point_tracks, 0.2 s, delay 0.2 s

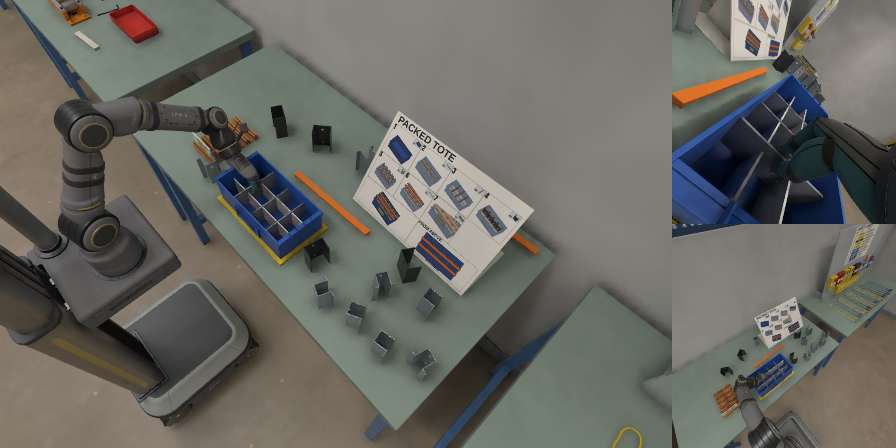R -237 -108 1197, 6 57 82, 65 60 -47, 0, tips 12 33 105, 17 44 106, 3 44 104. Base. Camera 1031, 0 -52 -85
0: (243.4, 156.9, 1.099)
1: (251.4, 184.0, 1.202)
2: (255.2, 187.8, 1.193)
3: (0.012, 0.033, 0.105)
4: (0.017, 0.044, 0.106)
5: (0.003, 0.044, 0.104)
base: (0.000, 0.000, 0.000)

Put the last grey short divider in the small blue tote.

0: (244.0, 159.2, 1.107)
1: (251.9, 185.9, 1.210)
2: (255.7, 189.8, 1.201)
3: (0.015, 0.050, 0.098)
4: (0.017, 0.033, 0.102)
5: (0.004, 0.037, 0.100)
